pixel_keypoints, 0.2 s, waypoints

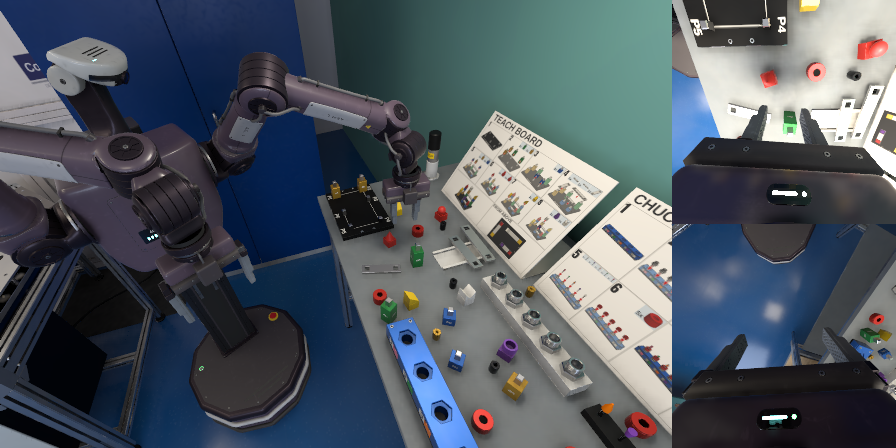R -208 127 572, 11 74 66, 76 -49 43, 110. L 188 -20 871, 11 74 67, 98 -17 3, 46. Base. Camera 707, -11 -74 -66

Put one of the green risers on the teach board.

R358535501350636501416573500 L578451465587502468563509467 B500500500
